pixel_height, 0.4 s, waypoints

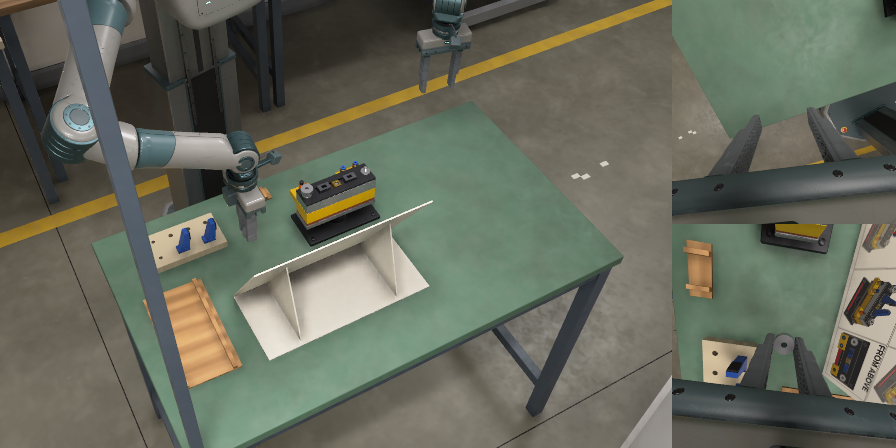R -179 1417 1162, 0 100 0, 48 0 -88, 29. L 288 1318 1581, 0 100 0, -96 0 -29, 68. Base. Camera 1506, 1 77 64, 100 -2 0

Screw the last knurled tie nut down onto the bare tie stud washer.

R267205146500446500471 L436083187 B500500500
